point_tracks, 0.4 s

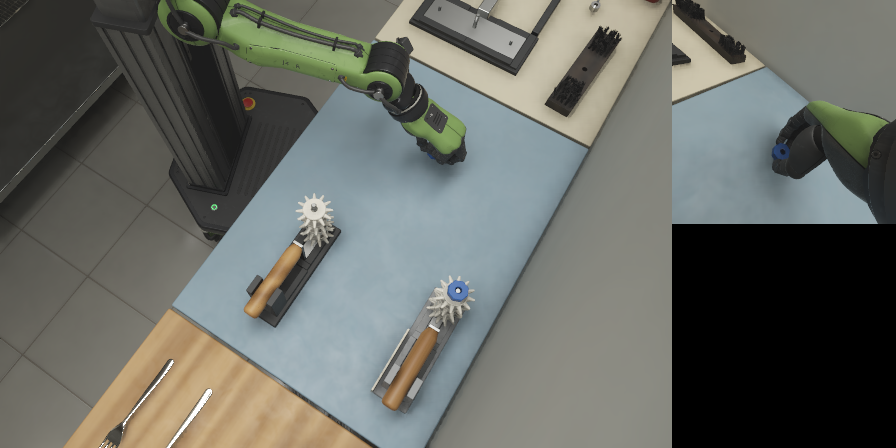R 178 -132 998, 3 34 94, 91 38 -16, 22, tips 15 28 125, 24 65 126, 6 64 125, -10 42 57. Base. Camera 916, -1 -36 -93
0: (445.7, 113.8, 0.885)
1: (423.9, 144.8, 1.002)
2: (446.0, 153.2, 0.995)
3: (0.015, 0.028, 0.125)
4: (0.024, 0.065, 0.126)
5: (0.006, 0.064, 0.125)
6: (-0.010, 0.042, 0.057)
base: (0.000, 0.000, 0.000)

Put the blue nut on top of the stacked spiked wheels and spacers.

0: (445.6, 110.3, 0.878)
1: (428.0, 144.0, 0.993)
2: (442.7, 149.5, 0.988)
3: (0.016, 0.038, 0.122)
4: (0.023, 0.059, 0.124)
5: (0.006, 0.059, 0.123)
6: (-0.010, 0.042, 0.056)
